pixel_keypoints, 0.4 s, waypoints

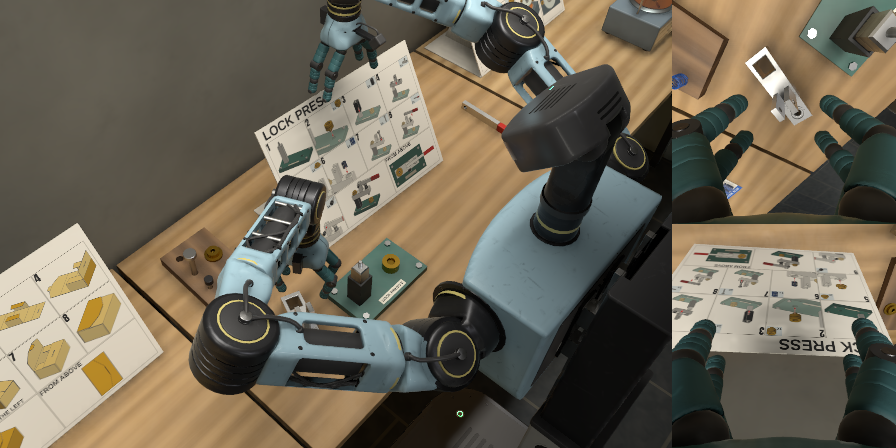R 15 -283 1287, 0 63 78, -68 57 -46, 112, tips 19 -66 131, 19 66 131, -19 66 131, -19 -66 131. L -55 102 1213, 0 63 78, 98 14 -11, 60, tips 19 38 131, 19 -39 131, -19 -37 131, -19 38 131. Base. Camera 1156, 0 -63 -78

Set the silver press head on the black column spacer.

R507194500i500500500 L461543519484591529443613505i500500500m500500500r500500500 B500500500
